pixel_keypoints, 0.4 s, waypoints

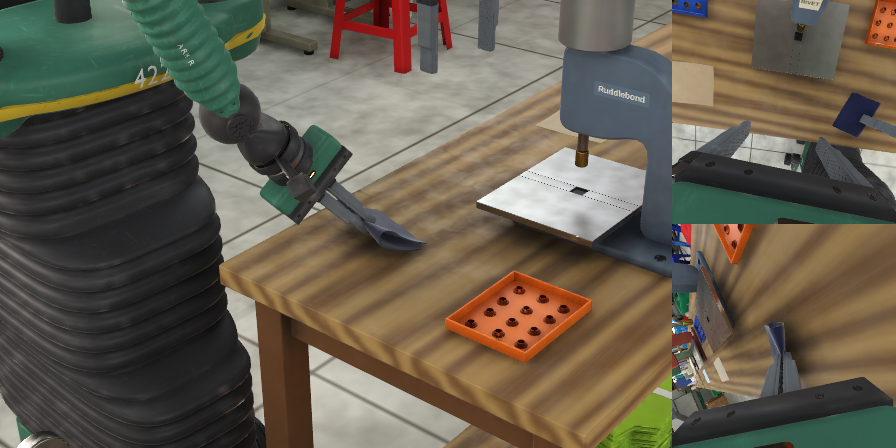R 33 -6 1464, 60 47 65, -61 79 -1, 2. L 170 -239 1558, 3 88 47, -73 34 -59, 110. Camera 1501, -3 -88 -47

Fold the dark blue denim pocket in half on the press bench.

R466431501527491501518507501 L622128501589261501650226501
